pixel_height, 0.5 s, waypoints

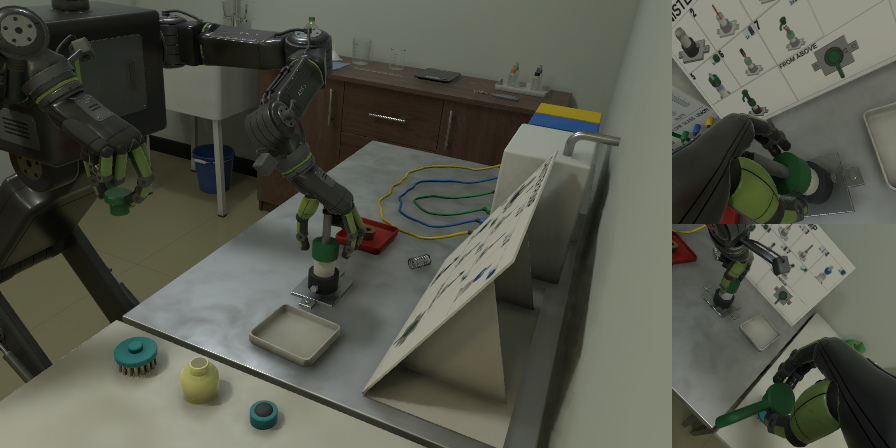R -276 339 715, -1 100 1, 98 1 -20, 30, tips 15 23 124, 24 67 125, 6 69 125, -10 43 56, -22 42 51. L 16 475 841, 0 100 -1, -99 0 16, 57, tips 15 -11 124, 24 -83 125, 6 -83 125, -10 -40 66, -22 -39 60. Base. Camera 563, 3 46 89, 100 -7 0

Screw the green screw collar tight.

R118191224500500500485t501518496i498490497m501492498r500500500l500500500 L325245088501393500501t500500500i500499501m500499500r500500500l500500500 B500500500
